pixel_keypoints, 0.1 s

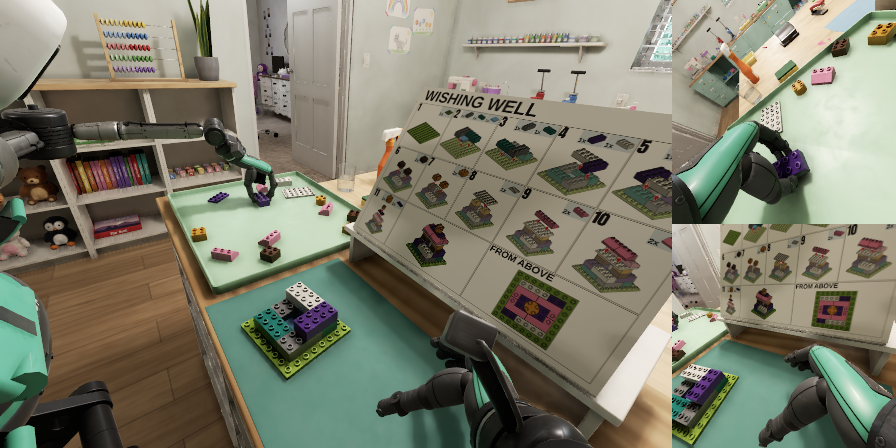R 97 180 364, -51 37 77, 71 -31 63, 96, tips 15 -12 123, 21 106 124, 4 106 125, -13 107 122, -28 104 102. L -220 -81 897, -4 88 47, -81 25 -53, 27, tips 15 -24 124, 24 -65 126, 6 -67 125, -10 -40 58, -21 -40 52. Camera 393, 4 -88 -48

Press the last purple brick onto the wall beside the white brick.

R675723500 L422394494420455498431453490t502485496i499508498m500507498r500499499l500500500
